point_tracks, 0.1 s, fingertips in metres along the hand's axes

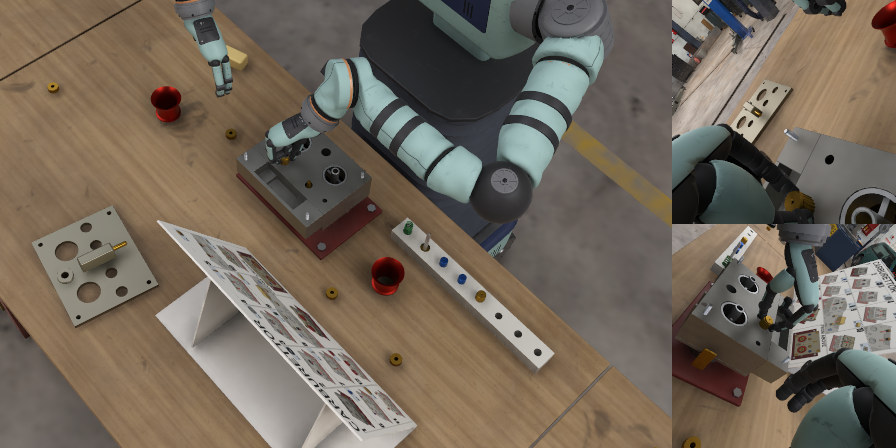R -202 -254 1501, -5 50 86, 38 81 -45, 54, tips 13 6 105, 18 73 105, 3 72 105. L -87 -112 1485, -6 51 86, 94 -26 22, 4, tips 13 -27 104, 14 -50 105, 6 -38 59. Base. Camera 2143, 6 -50 -86
0: (211.9, 25.2, 1.397)
1: (209.8, 58.5, 1.517)
2: (223.7, 90.2, 1.484)
3 thumb: (0.013, 0.006, 0.105)
4 index: (0.018, 0.073, 0.105)
5 middle: (0.003, 0.072, 0.105)
10: (284.7, 113.2, 1.382)
11: (290.4, 154.9, 1.488)
12: (276.9, 158.4, 1.482)
13 thumb: (0.013, -0.027, 0.104)
14 index: (0.014, -0.050, 0.105)
15 middle: (0.006, -0.038, 0.059)
base: (0.000, 0.000, 0.000)

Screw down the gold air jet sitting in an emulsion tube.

0: (211.9, 25.2, 1.397)
1: (209.8, 58.4, 1.518)
2: (223.6, 90.3, 1.484)
10: (284.7, 113.1, 1.382)
11: (289.3, 155.2, 1.487)
12: (278.1, 158.1, 1.483)
13 thumb: (0.011, -0.038, 0.101)
14 index: (0.016, -0.038, 0.102)
